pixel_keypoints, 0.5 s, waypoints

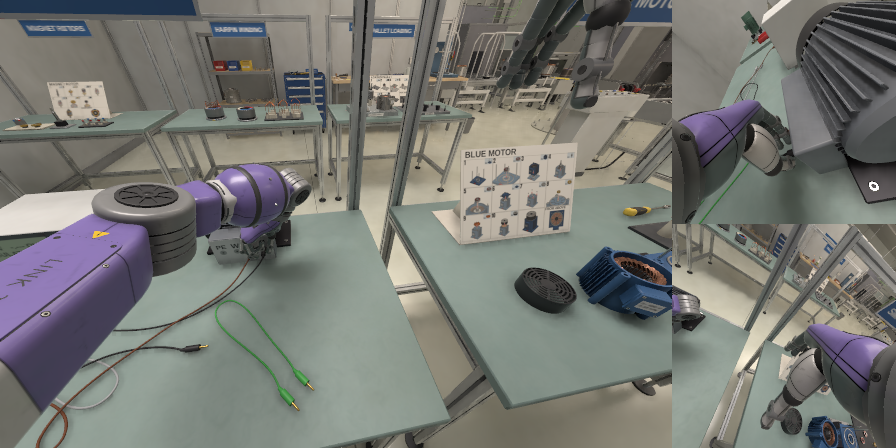R 217 -149 237, 0 78 63, 5 -63 78, 96, tips 15 -12 123, 21 106 124, 4 106 125, -13 107 122. L -208 77 631, -2 77 64, 94 -21 28, 18, tips 15 -30 124, 25 -64 126, 6 -64 125, -10 -41 64. Base. Camera 520, 0 -78 -63

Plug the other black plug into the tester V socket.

R797083500 L416487371437543384418545393t500503500i500498500m500498500r500500502 B500500500
